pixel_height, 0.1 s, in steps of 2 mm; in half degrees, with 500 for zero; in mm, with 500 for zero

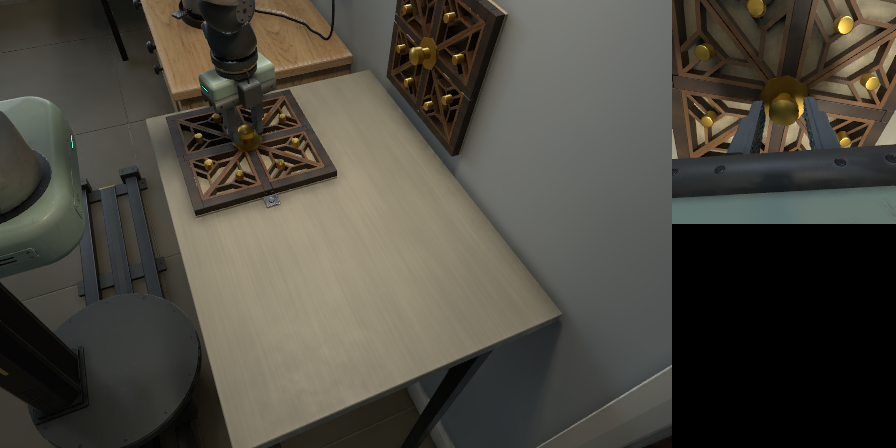R -139 535 623, 0 100 -1, 78 0 62, 37. Camera 1403, 3 79 62, 100 -4 0

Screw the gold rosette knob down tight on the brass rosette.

R245129434500449500500
